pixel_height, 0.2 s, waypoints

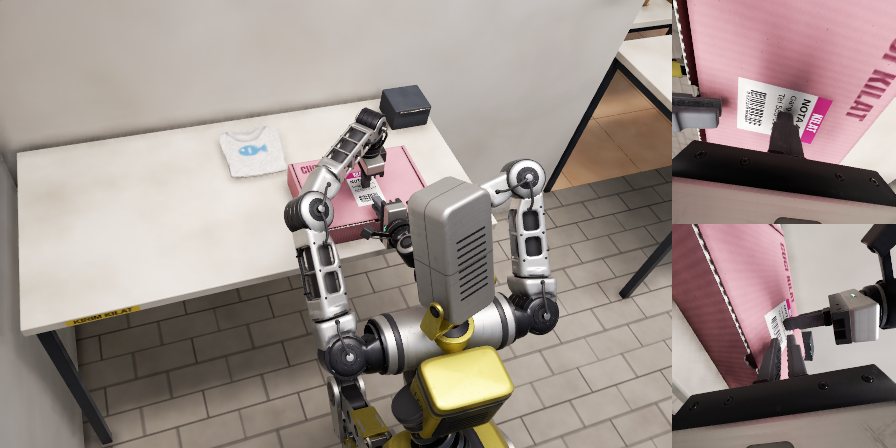R 207 1096 981, -31 29 91, -9 -96 28, 10. L 182 1109 1063, 8 100 4, -33 -1 94, 0. Base. Camera 1196, 7 77 64, 100 -9 0

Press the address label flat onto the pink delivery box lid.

R378204105501500500502 L364183082500500499500 B500500500
